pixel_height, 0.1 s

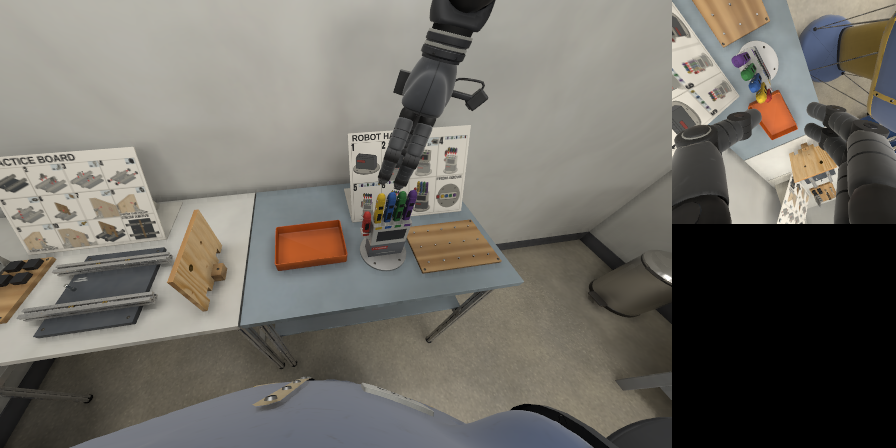R 117 259 374, -18 98 -8, -33 -13 -94, 58, tips 0 -41 176, 15 39 178, -15 40 178. Base. Camera 614, 0 75 66, 100 0 0

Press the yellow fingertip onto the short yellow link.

R402161377499500500502t500499500i500501500m500501500 B500500500
